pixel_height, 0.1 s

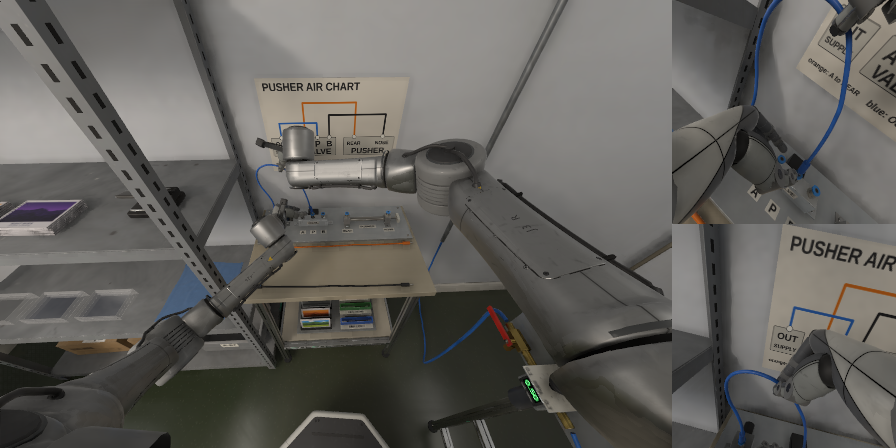R -182 388 674, -42 88 24, 7 -23 97, 0, tips 17 43 135, 18 56 136, 7 49 67, -11 46 60. L -135 564 647, 66 48 58, 71 -16 -68, 15, tips 15 -29 134, 16 -74 135, 6 -47 79, -11 -44 71. Base. Head 3 44. Camera 669, 0 70 72, 100 0 0

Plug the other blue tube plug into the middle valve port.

R281166281t501515496i502487496m500500500r500500500 L302210101499500502499t500500500i500501500m500500501r500500499 B500500500
